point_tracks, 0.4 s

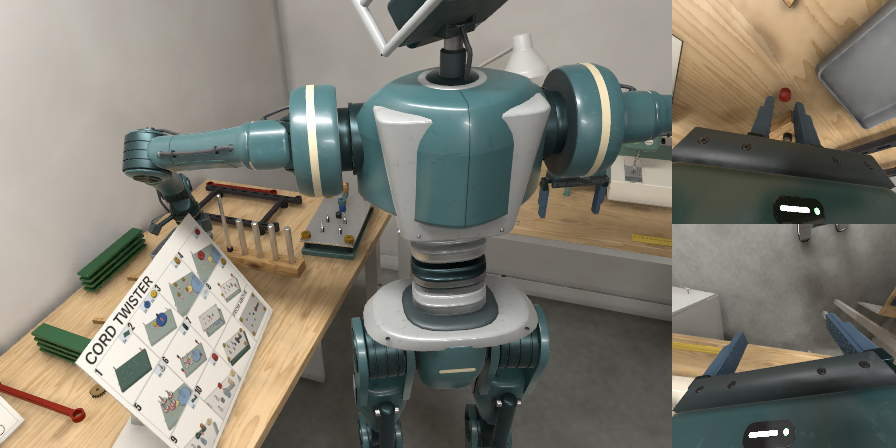R 529 -32 1259, 7 83 55, -100 8 2, 110. L -334 83 1422, 21 80 57, -26 -51 82, 27. Base. Camera 869, -7 -83 -55
0: (576.7, 161.5, 1.193)
1: (596.6, 206.5, 1.258)
2: (539.1, 210.9, 1.260)
10: (188.1, 217.6, 1.354)
11: (204.1, 250.1, 1.441)
12: (205.3, 260.5, 1.403)
base: (0.000, 0.000, 0.000)

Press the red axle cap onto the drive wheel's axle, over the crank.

0: (576.7, 161.5, 1.193)
1: (596.6, 206.6, 1.258)
2: (539.1, 210.9, 1.260)
10: (188.8, 220.9, 1.361)
11: (204.7, 253.0, 1.448)
12: (205.9, 263.4, 1.409)
